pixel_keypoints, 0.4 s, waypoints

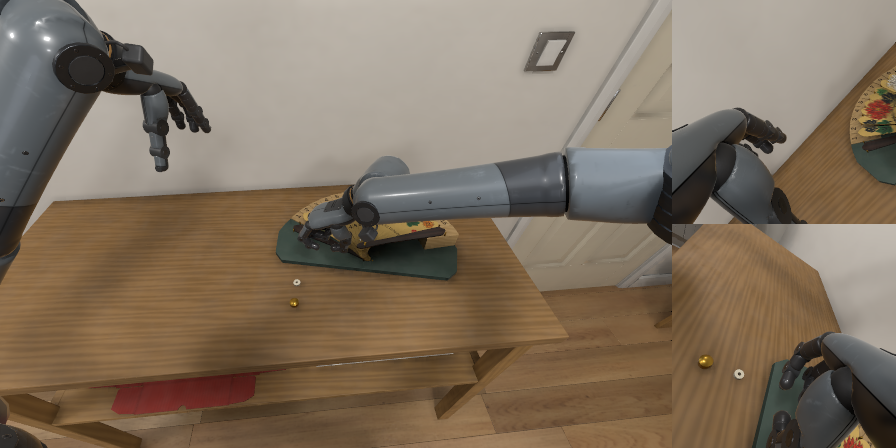R -22 53 641, 0 70 71, -95 -23 22, 11, tips 17 27 108, 26 66 109, 6 44 75, -13 40 67. L -248 -132 472, 0 70 71, -14 70 -70, 96, tips 17 13 122, 29 -106 123, 6 -107 125, -18 -107 121. Base. Head 8 45. Camera 589, 0 -70 -71

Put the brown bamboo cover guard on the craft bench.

R535454535537522522524509540t499500499i500500500m500500500r500500500 L312255501 B500500500
